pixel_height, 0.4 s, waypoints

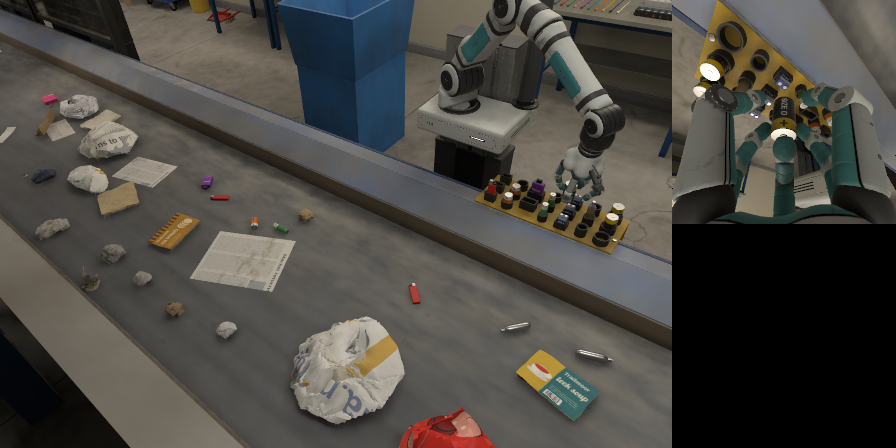R 594 889 1096, 2 97 24, -59 -19 79, 44, tips 0 -47 147, 45 -15 147, 14 18 150, 13 -17 93, -21 -9 150. Base. Camera 1189, -6 66 75, 100 8 0

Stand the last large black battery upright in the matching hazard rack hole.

R571185301500500500485t500500500i500500500m493494497r500500500l507504497 B499579501
